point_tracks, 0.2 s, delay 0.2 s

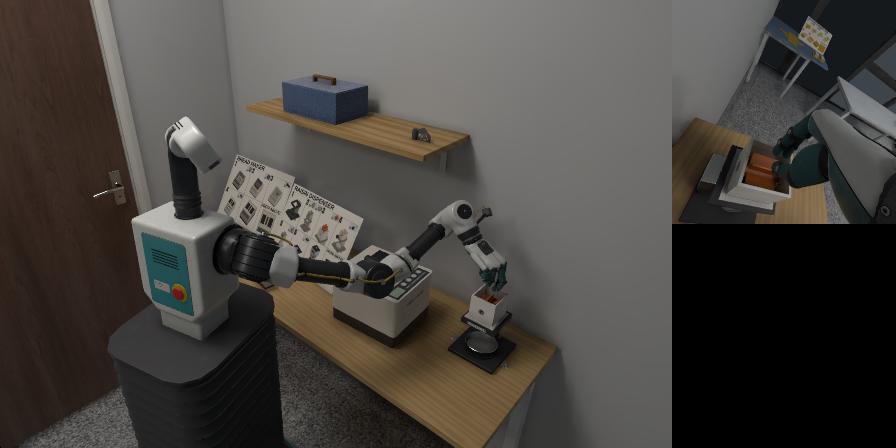R 446 171 1335, 15 88 45, 57 29 -77, 8, tips 15 35 125, 23 56 127, 6 60 125, -10 42 57, -22 41 51. Base. Camera 1804, 0 -88 -48
0: (491.6, 246.7, 1.282)
1: (487.4, 281.0, 1.346)
2: (495.6, 284.9, 1.324)
3: (0.015, 0.035, 0.125)
4: (0.023, 0.056, 0.127)
5: (0.006, 0.060, 0.125)
6: (-0.010, 0.042, 0.057)
7: (-0.022, 0.041, 0.051)
base: (0.000, 0.000, 0.000)

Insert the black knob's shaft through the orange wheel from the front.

0: (492.9, 237.2, 1.266)
1: (488.4, 272.3, 1.331)
2: (497.1, 276.2, 1.308)
3: (0.015, 0.034, 0.124)
4: (0.024, 0.059, 0.125)
5: (0.006, 0.059, 0.125)
6: (-0.010, 0.040, 0.062)
7: (-0.021, 0.039, 0.056)
